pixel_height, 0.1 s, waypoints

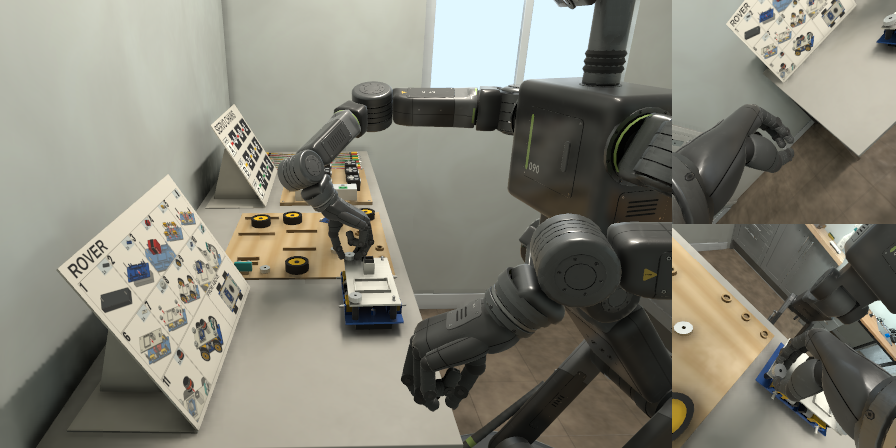R 29 466 984, 0 100 0, 98 0 20, 17, tips 14 30 124, 23 62 125, 7 61 125, -10 40 64, -21 39 57. L 123 400 460, 0 100 0, 97 0 -23, 5, tips 15 -37 124, 24 -56 125, 6 -57 125, -10 -40 66, -22 -39 60. Base. Camera 551, 0 38 93, 100 0 0

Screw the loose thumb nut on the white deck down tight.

R349251085499565501485t502513497i499495498m499493497r500500497l501500498 L442395151500498500501t500501500i500500500m500501500r500500500l500500500 B500501500
